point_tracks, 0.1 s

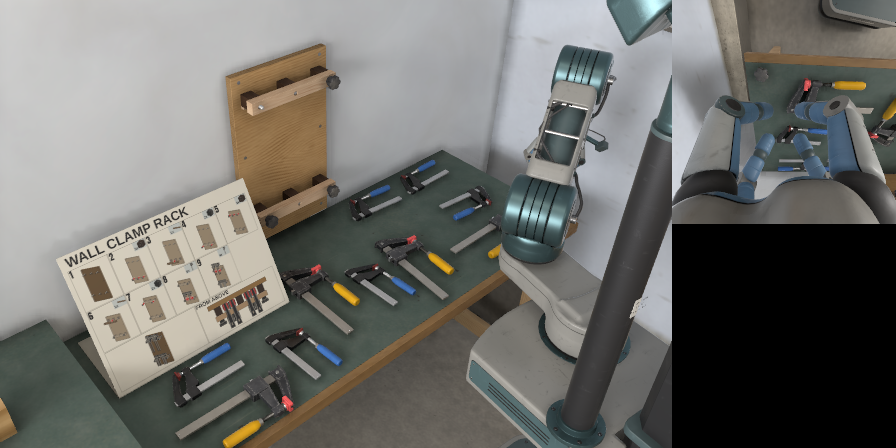R 525 -130 1729, -10 73 67, -99 -10 -5, 46, tips 0 -32 157, 33 0 157, 0 32 157, -32 0 157. Base. Camera 1119, 0 -79 -61
0: (563.6, 130.2, 1.648)
1: (560.9, 171.5, 1.731)
2: (534.8, 168.8, 1.727)
3: (0.000, -0.032, 0.157)
4: (0.033, 0.000, 0.157)
5: (0.000, 0.032, 0.157)
6: (-0.032, 0.000, 0.157)
base: (0.000, 0.000, 0.000)

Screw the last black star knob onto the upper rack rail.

0: (572.1, 139.4, 1.678)
1: (572.7, 179.9, 1.757)
2: (546.9, 179.9, 1.752)
5: (0.000, 0.033, 0.157)
